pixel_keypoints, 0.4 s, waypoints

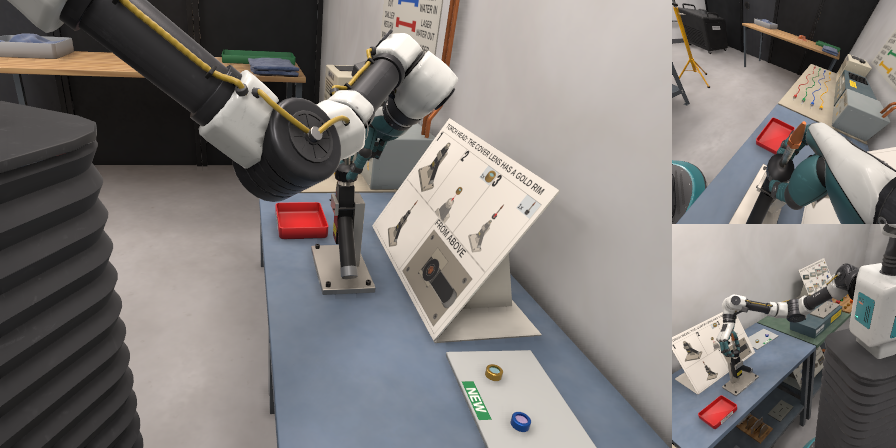R 22 -100 901, -42 86 31, -26 -44 86, 34, tips 15 22 124, 23 71 125, 5 71 125, -10 42 56, -22 42 51. Base. Camera 507, 6 -90 -43

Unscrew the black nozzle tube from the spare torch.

R532324522517421514503413491t501526492i499486497m500489496r500500501l501499501 B500500500
